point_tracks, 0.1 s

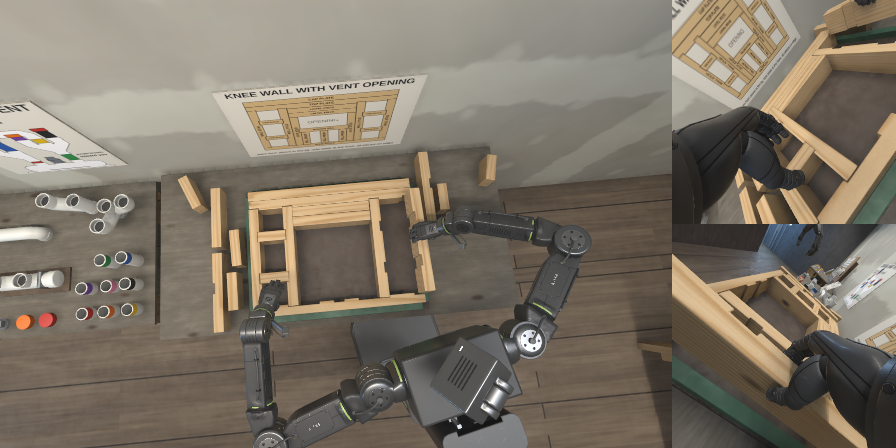R 308 55 1316, -4 27 96, -99 10 -7, 32, tips 13 17 104, 18 61 105, 3 61 105, -11 62 102, -23 62 92. L -188 239 1188, 1 20 98, -20 96 -20, 48, tips 13 -9 104, 18 -70 105, 3 -69 105, -10 -70 102, -23 -72 92. Base. Camera 1460, 0 -20 -98
0: (429.4, 229.9, 1.200)
1: (426.8, 237.5, 1.318)
2: (412.8, 238.9, 1.314)
3: (0.013, 0.017, 0.104)
4: (0.018, 0.061, 0.105)
5: (0.003, 0.061, 0.105)
6: (-0.011, 0.062, 0.102)
7: (-0.023, 0.062, 0.092)
10: (271.1, 295.8, 1.070)
11: (275.4, 306.4, 1.181)
12: (280.2, 285.7, 1.195)
13: (0.013, -0.009, 0.104)
14: (0.018, -0.070, 0.105)
15: (0.003, -0.069, 0.105)
16: (-0.010, -0.070, 0.102)
17: (-0.023, -0.072, 0.092)
base: (0.000, 0.000, 0.000)

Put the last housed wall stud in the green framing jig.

0: (429.1, 230.2, 1.202)
1: (424.4, 237.5, 1.319)
2: (414.4, 238.5, 1.317)
3: (0.016, 0.054, 0.088)
4: (0.017, 0.040, 0.099)
5: (0.004, 0.049, 0.101)
6: (-0.011, 0.056, 0.101)
7: (-0.023, 0.060, 0.092)
10: (271.0, 296.0, 1.070)
11: (275.3, 306.6, 1.181)
12: (280.1, 285.8, 1.194)
14: (0.017, -0.070, 0.105)
15: (0.003, -0.070, 0.105)
16: (-0.010, -0.071, 0.102)
